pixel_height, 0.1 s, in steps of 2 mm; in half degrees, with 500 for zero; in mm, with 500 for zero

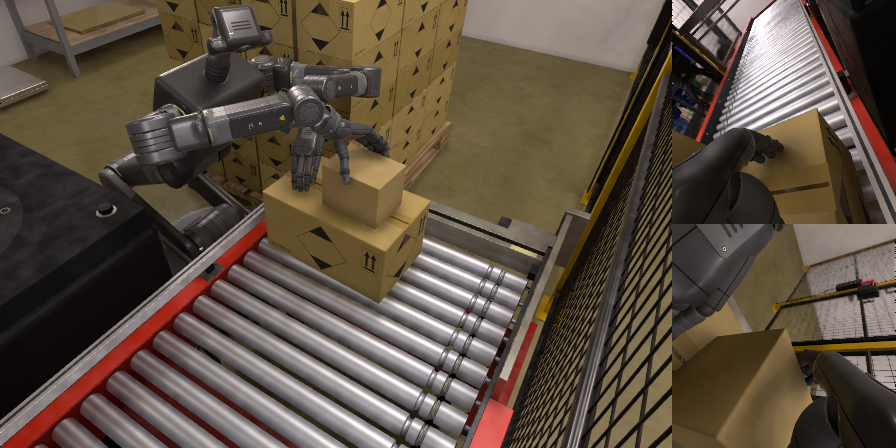R 76 641 919, 44 83 -34, 57 3 82, 96, tips 14 -26 116, 21 114 118, 4 110 124, -12 109 121, -28 105 102. L -77 736 1028, 0 100 -2, 25 2 97, 96, tips 16 9 122, 21 -106 124, 4 -106 125, -13 -107 122, -28 -104 102. Camera 1548, 1 66 75, 100 -1 0

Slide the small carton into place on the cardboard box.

R363169451500500500500t501491492i500516489m500515489r500514490l500513489 L303174403503500500500t501499501m501502501
